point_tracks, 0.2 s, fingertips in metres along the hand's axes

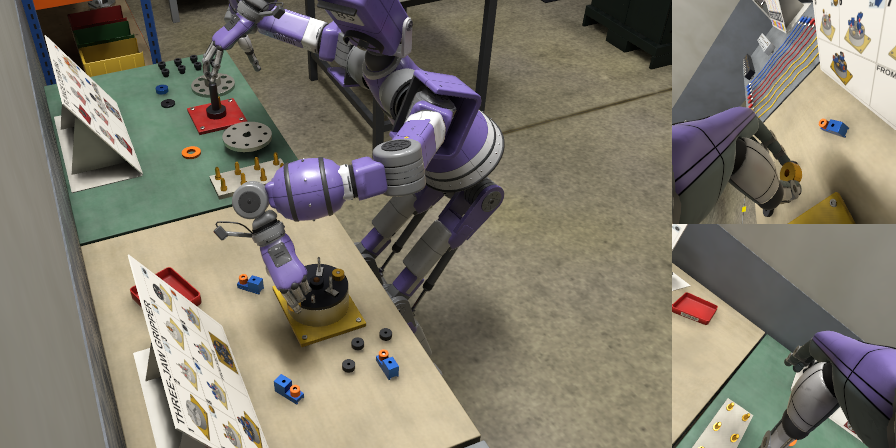R -246 -367 1834, 2 77 64, -90 29 -32, 96, tips 15 -12 123, 21 106 124, 4 106 125, -13 107 122. L -82 152 1493, 25 67 70, -42 -58 70, 11, tips 18 -29 124, 18 -64 126, 7 -45 62, -10 -43 56. Base. Camera 1211, -2 -77 -64
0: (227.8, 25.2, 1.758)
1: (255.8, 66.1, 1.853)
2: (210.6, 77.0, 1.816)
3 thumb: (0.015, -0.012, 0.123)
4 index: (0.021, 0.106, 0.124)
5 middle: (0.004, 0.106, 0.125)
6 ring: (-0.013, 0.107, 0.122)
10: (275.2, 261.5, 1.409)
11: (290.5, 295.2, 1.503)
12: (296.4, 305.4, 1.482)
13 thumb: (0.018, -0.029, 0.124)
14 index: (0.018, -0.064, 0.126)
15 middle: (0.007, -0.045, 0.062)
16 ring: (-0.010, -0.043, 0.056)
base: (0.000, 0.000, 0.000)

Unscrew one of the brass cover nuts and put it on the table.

0: (227.7, 25.2, 1.757)
1: (255.8, 66.1, 1.852)
2: (210.5, 77.0, 1.816)
10: (269.2, 290.8, 1.422)
11: (287.0, 326.0, 1.509)
12: (289.5, 333.1, 1.494)
13 thumb: (0.020, -0.049, 0.117)
14 index: (0.019, -0.041, 0.117)
